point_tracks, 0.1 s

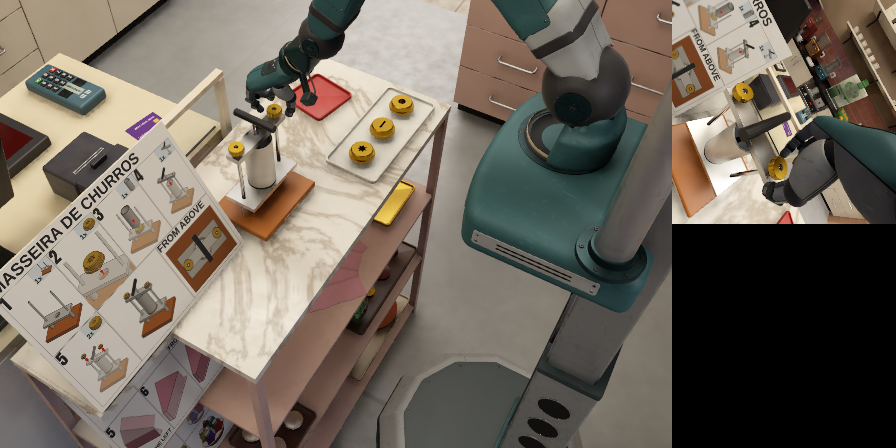R -119 -220 1347, 9 45 89, -97 -16 18, 26, tips 15 18 124, 15 75 125, 7 43 74. Base. Camera 1135, 0 -62 -78
0: (261.7, 67.7, 1.241)
1: (284.4, 109.9, 1.343)
2: (261.5, 106.7, 1.351)
3: (0.015, 0.018, 0.124)
4: (0.015, 0.075, 0.125)
5: (0.007, 0.043, 0.074)
base: (0.000, 0.000, 0.000)

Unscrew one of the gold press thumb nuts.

0: (262.6, 64.4, 1.245)
1: (284.5, 110.5, 1.343)
2: (262.4, 106.1, 1.353)
3: (0.015, 0.019, 0.124)
4: (0.015, 0.076, 0.125)
